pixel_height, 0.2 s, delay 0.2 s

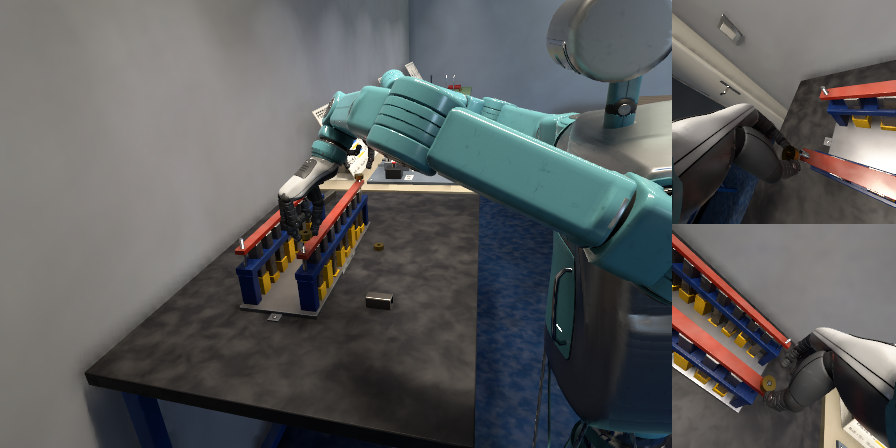R 33 313 1136, -1 100 0, -95 0 30, 28, tips 15 17 124, 15 76 125, 6 44 74. L -85 320 723, 1 100 -1, 81 0 59, 11, tips 15 -28 124, 16 -62 125, 6 -45 63. Base. Camera 502, -3 39 92, 100 8 0

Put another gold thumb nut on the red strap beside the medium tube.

R357163189500500500499t500500500i500500500m500500500 L299231180501503501489t502483495i503516494m500500500 B500500500
